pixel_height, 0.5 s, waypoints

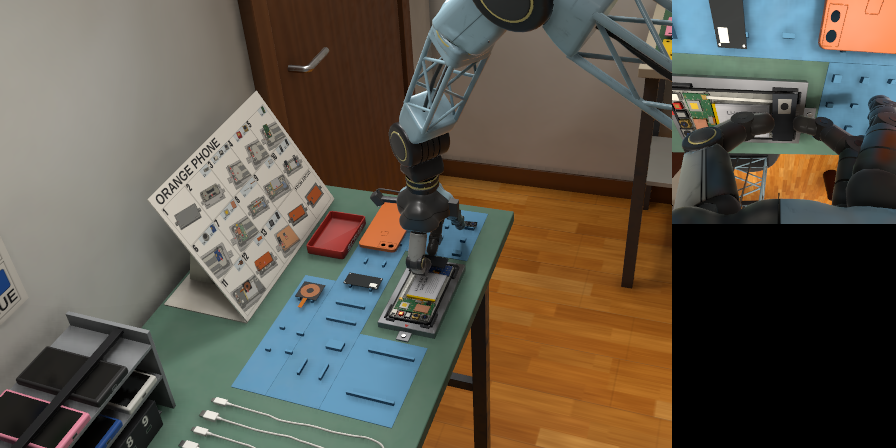R 62 998 1226, 1 100 3, 39 -3 92, 22, tips 0 -24 158, 30 113 166, 0 21 160, -30 115 165. Camera 1034, -7 59 81, 99 12 0

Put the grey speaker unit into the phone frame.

R432263028499500500496t500501499i500501499m500498499r500498501
